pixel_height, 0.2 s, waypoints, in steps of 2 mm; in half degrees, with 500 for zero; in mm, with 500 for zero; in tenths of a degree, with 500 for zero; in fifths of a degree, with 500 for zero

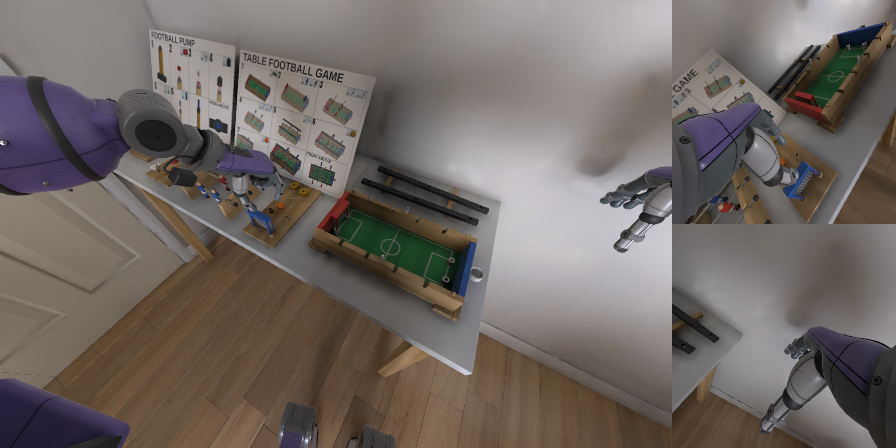R 491 302 247, 0 100 0, 50 0 86, 96, tips 15 -12 123, 21 106 124, 4 106 125, -13 107 122. L -152 347 339, -1 100 1, -82 0 -57, 26, tips 15 -18 124, 15 -73 125, 6 -43 73, -10 -40 65. Base. Head 14 52. Camera 1237, 0 78 62, 100 0 0

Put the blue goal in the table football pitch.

R616220467500500500500t500500500i500500500m500500500r500500500 L260200444499481500497t500498500i500502500m500500500 B500500500
